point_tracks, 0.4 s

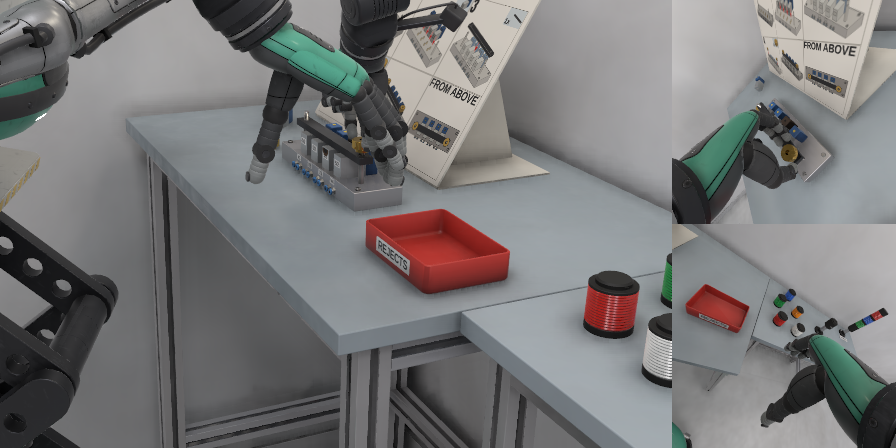R -12 -49 894, -2 93 37, 98 -5 17, 96, tips 15 -12 123, 21 106 124, 4 106 125, -13 107 122, -28 104 102. L 36 -117 1326, -2 93 37, 18 37 -91, 35, tips 15 -22 124, 24 -72 125, 6 -72 125, -10 -41 61, -22 -40 55. Camera 466, 2 -93 -36
0: (324.3, 31.4, 0.850)
1: (256.5, 169.4, 0.884)
2: (386.0, 164.8, 0.904)
3: (0.015, -0.012, 0.123)
4: (0.021, 0.106, 0.124)
5: (0.004, 0.106, 0.125)
6: (-0.013, 0.107, 0.122)
7: (-0.028, 0.104, 0.102)
10: (365.4, 42.7, 1.282)
11: (366.9, 139.9, 1.301)
12: (358.0, 127.9, 1.351)
13: (0.015, -0.022, 0.124)
14: (0.024, -0.072, 0.125)
15: (0.006, -0.072, 0.125)
16: (-0.010, -0.041, 0.061)
17: (-0.022, -0.040, 0.055)

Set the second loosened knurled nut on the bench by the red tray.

0: (324.3, 31.3, 0.850)
1: (256.5, 169.4, 0.884)
2: (386.0, 164.7, 0.904)
10: (364.9, 43.8, 1.284)
11: (358.0, 140.8, 1.302)
12: (365.6, 129.4, 1.352)
15: (0.007, -0.072, 0.125)
16: (-0.010, -0.041, 0.064)
17: (-0.022, -0.039, 0.058)
